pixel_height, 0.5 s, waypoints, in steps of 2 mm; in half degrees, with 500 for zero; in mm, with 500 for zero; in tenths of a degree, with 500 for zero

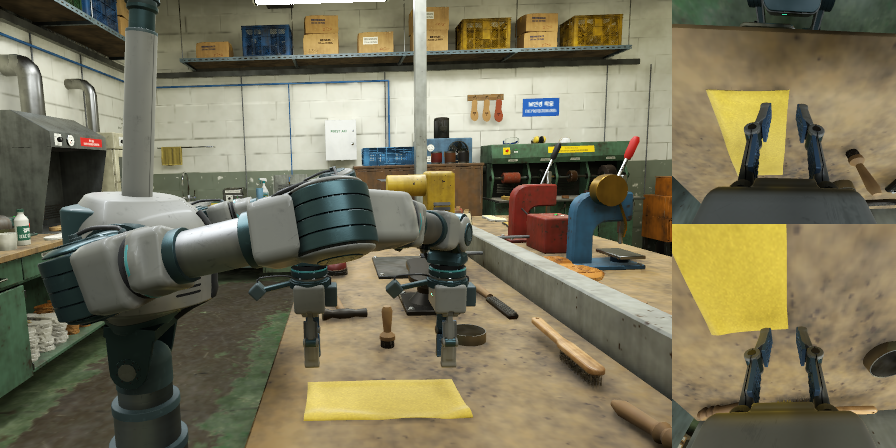R 186 337 801, -1 100 3, 1 -3 100, 32. L -51 332 804, 0 100 3, 1 -3 100, 32. Base. Camera 1242, 0 12 99, 100 3 0

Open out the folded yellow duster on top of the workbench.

R445373434500501500500 L312372437500501500500 B500500500
